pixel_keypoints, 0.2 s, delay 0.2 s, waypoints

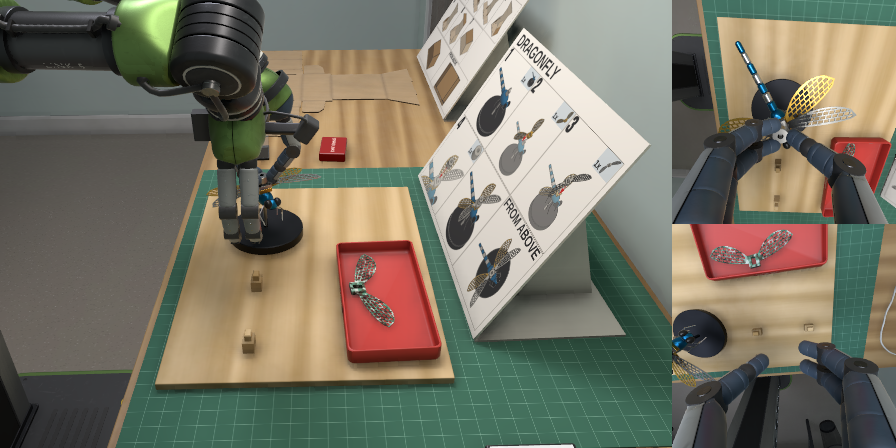R -103 -6 717, 0 84 54, 3 54 -84, 32, tips 0 -25 145, 12 24 147, -12 24 147. L -103 -73 897, 0 84 55, 100 1 -2, 5, tips 0 11 144, 12 -12 145, -12 -10 144. Base. Camera 544, 0 -84 -54

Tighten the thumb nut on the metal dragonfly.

R401346500412471503408510497t500500500i500500500m500501500 L422303501434422498421421501t500476487i500523488m500515493 B500500500
